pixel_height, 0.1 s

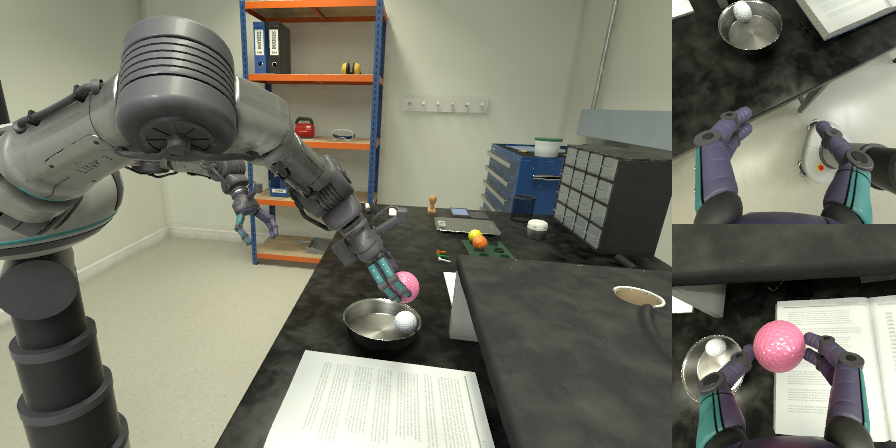R 92 235 471, 62 78 -4, -11 3 -99, 37, tips 0 -28 96, 8 21 97, -8 20 97. L -151 267 748, 49 76 -44, -67 1 -74, 53, tips 0 33 96, 8 -32 97, -8 -32 97. Camera 433, 1 30 95, 100 -2 0

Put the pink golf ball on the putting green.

R439272221498490490485t500508499i500494499m500495499 L260235166500500500501t500500500m500500500
